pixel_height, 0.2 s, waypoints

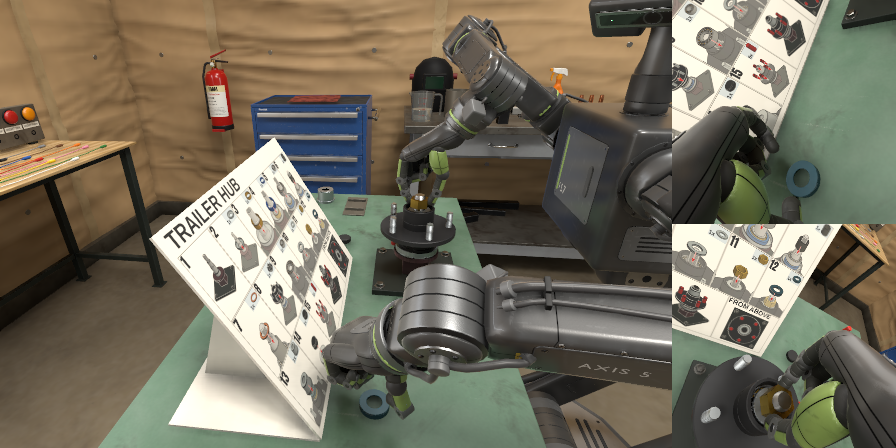R 147 256 647, 1 100 0, -90 1 43, 15, tips 13 26 124, 15 66 125, 7 45 62, -10 42 56, -22 41 51. L 39 387 336, 5 100 3, 60 0 -80, 29, tips 16 -16 107, 16 -78 108, 6 -43 74, -10 -40 66, -22 -39 60. Base. Camera 423, -1 43 90, 100 2 0

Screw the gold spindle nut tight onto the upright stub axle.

R419197168500517500485t502512497i502490498m500500500r500500500l501499501 L373387037t500500500i500500500m500500500r500500500l500500500 B500500500
